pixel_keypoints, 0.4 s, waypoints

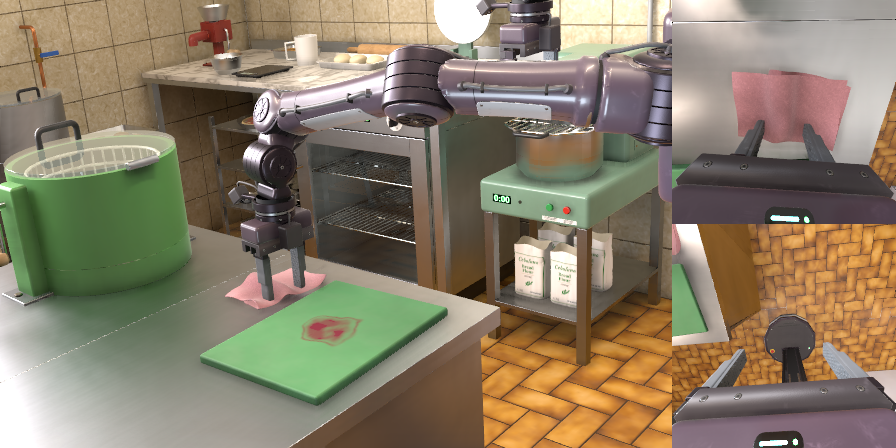R 318 -208 1396, 9 94 33, 68 -30 67, 110. L -86 101 1401, 8 94 32, 75 -28 61, 55. Camera 1443, -9 -94 -33

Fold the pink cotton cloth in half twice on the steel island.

R691197500671321500712297500 L439494501461587498433606504
